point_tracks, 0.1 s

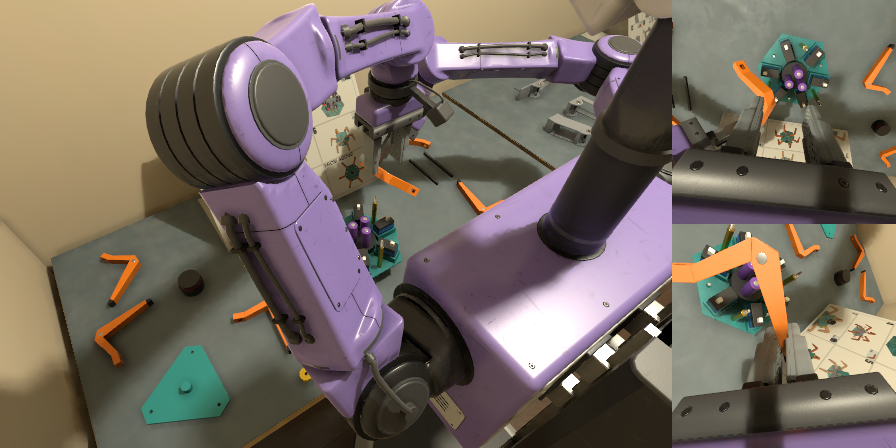R 68 -127 826, -50 82 26, -80 -33 -50, 12. L 81 -110 700, 1 65 76, -84 42 -35, 44. Base. Camera 745, -2 -64 -77
0: (402.6, 104.6, 0.795)
1: (375.4, 162.2, 0.834)
2: (363.3, 155.7, 0.819)
10: (390.0, 93.7, 0.608)
11: (368.0, 164.2, 0.688)
12: (398.3, 150.3, 0.711)
base: (0.000, 0.000, 0.000)

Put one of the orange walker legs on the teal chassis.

0: (409.3, 114.8, 0.815)
1: (373.9, 165.9, 0.820)
2: (364.4, 157.2, 0.814)
10: (403.7, 84.7, 0.605)
11: (381.8, 157.5, 0.684)
12: (409.5, 141.6, 0.709)
